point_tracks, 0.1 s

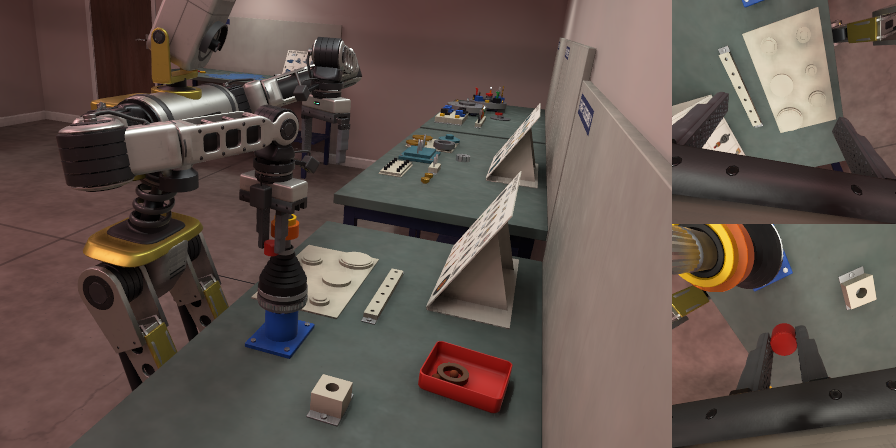R -114 34 968, -7 93 35, 86 24 -46, 25. L -29 -161 1212, -7 93 35, -64 -31 70, 110. Base. Camera 632, 7 -93 -35
0: (272.6, 176.8, 0.926)
1: (260.7, 238.9, 0.978)
2: (281.0, 245.3, 0.958)
10: (325.3, 95.3, 1.169)
11: (304.3, 144.2, 1.257)
12: (341.2, 157.0, 1.166)
base: (0.000, 0.000, 0.000)

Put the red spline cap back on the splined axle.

0: (276.9, 153.3, 0.930)
1: (269.8, 218.3, 0.976)
2: (280.0, 220.4, 0.969)
10: (325.2, 95.1, 1.169)
11: (304.1, 144.0, 1.257)
12: (341.1, 156.8, 1.166)
